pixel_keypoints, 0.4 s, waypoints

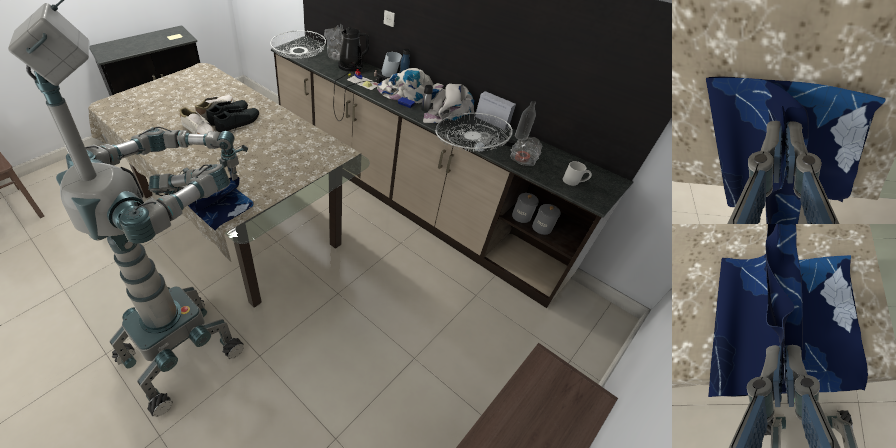R -641 -137 2035, 50 15 85, 70 50 -50, 2. L -500 -233 2139, -2 65 76, 70 55 -46, 2. Base. Camera 2235, 0 -70 -71

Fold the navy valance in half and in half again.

R341446499362454498363455501 L393399499399428500397427498 B500498500
